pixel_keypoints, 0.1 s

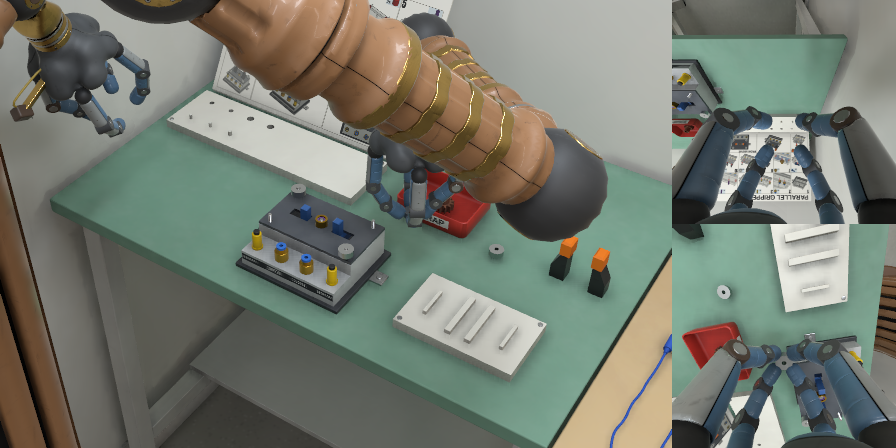R 113 -23 1527, 0 75 66, -100 1 -1, 18, tips 0 -19 178, 19 0 177, -1 19 178, -19 0 178. L -335 -181 1541, 26 41 87, -94 33 12, 50, tips 0 35 179, 35 0 179, 0 -35 179, -34 0 179. Base. Camera 1102, 0 -75 -66

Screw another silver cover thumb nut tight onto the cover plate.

R572377502575471503560474501t500509495i489501494m500486493r512499494 L240253500258330500298308500t500500499i500500500m500500500r500500500 B500500500
